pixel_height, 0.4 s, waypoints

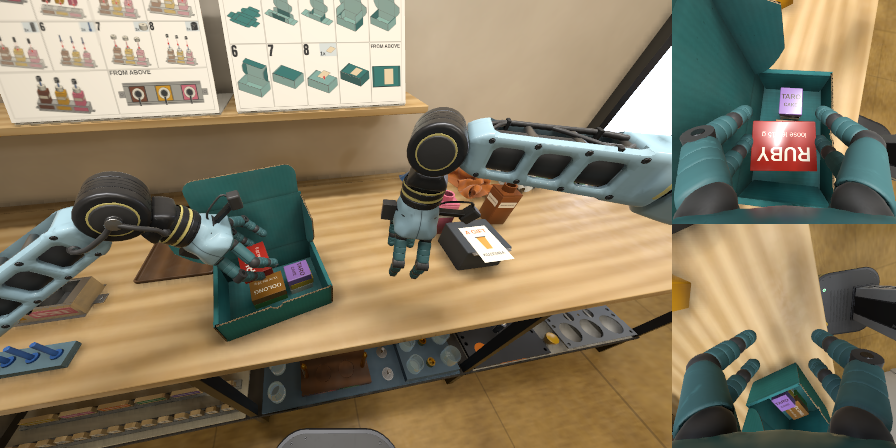R 127 337 271, 1 100 -1, -14 -1 -99, 57, tips 19 -36 131, 19 36 131, -19 36 131, -19 -36 131. L -151 345 284, 54 78 31, 44 5 -90, 64, tips 19 40 131, 19 -40 131, -19 -42 131, -19 42 131. Base. Head 0 43. Camera 495, 0 68 73, 100 0 0

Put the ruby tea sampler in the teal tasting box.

R402255159500500500499t500500500i500500500m500499500r500500500 L270273077493507502499t500500500i500500500m500531494r500468494 B500500500 E500500
